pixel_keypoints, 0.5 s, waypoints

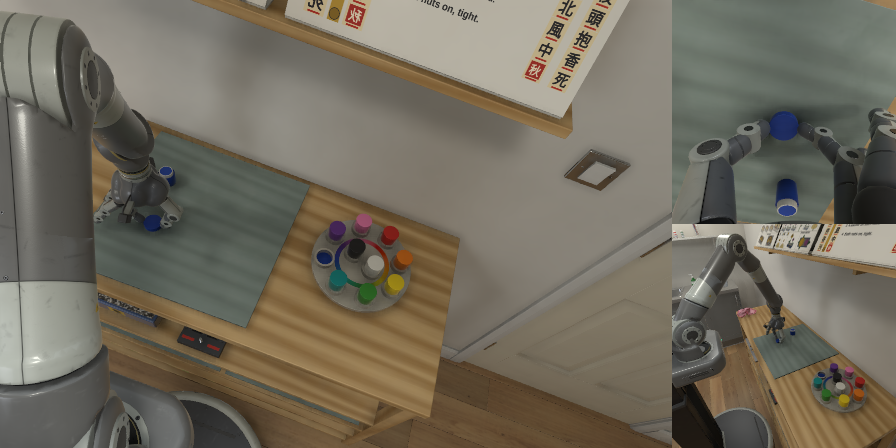R -441 -12 990, -18 54 82, -97 -21 -8, 36, tips 0 -31 176, 30 113 166, 0 29 178, -30 113 167. Base. Camera 926, 19 -53 -82

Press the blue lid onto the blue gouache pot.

R303426461322477465304471466t500506498i500485509m500492497r500491506 B500500500
